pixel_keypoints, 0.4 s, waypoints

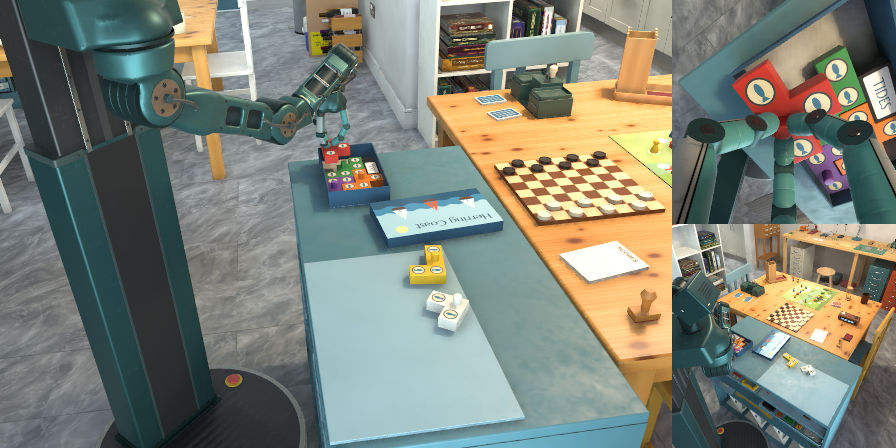R -18 -216 1659, 4 85 53, 59 40 -70, 9, tips 0 -14 150, 10 6 150, -11 6 150. Base. Camera 773, -5 -85 -52

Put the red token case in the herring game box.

R489323510487383511496390508t500520488i475486481m525486480 B500500500
